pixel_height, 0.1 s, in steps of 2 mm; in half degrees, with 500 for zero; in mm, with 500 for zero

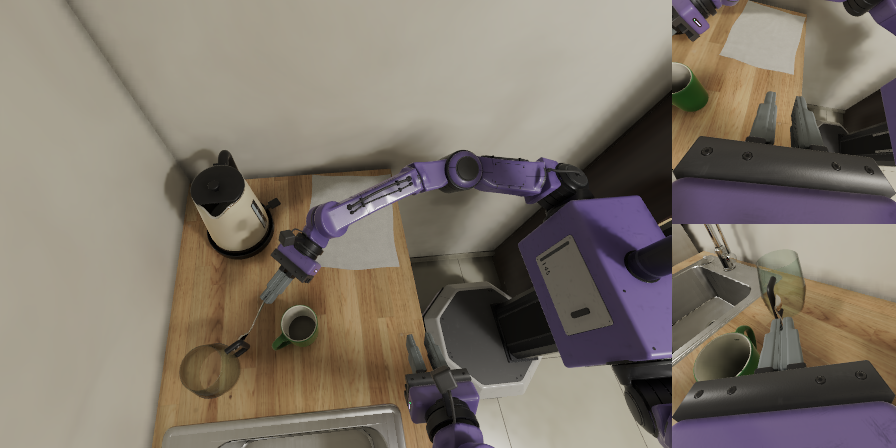R -145 696 186, -61 33 -71, -76 0 65, 2. L 149 601 75, -8 57 82, 100 0 9, 22. Camera 1724, 0 89 46, 100 0 0

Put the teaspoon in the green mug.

R271302518506500495498 L419343562
